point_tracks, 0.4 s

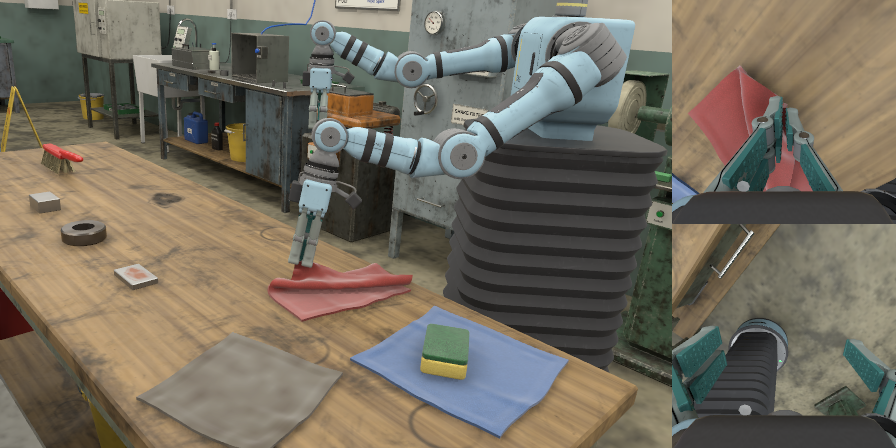R -44 -263 1538, -5 94 34, 4 -34 94, 120. L -64 60 1095, -23 96 19, 0 -19 98, 3. Camera 484, 5 -94 -34
0: (320.2, 77.3, 1.497)
1: (316.4, 128.5, 1.472)
2: (320.0, 119.2, 1.604)
10: (314.9, 193.5, 1.073)
11: (301.2, 253.4, 1.106)
12: (300.6, 256.4, 1.084)

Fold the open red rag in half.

0: (320.5, 77.1, 1.496)
1: (316.7, 128.4, 1.471)
2: (320.2, 119.0, 1.603)
10: (328.5, 181.4, 0.985)
11: (312.1, 243.9, 1.030)
12: (313.4, 248.3, 1.011)
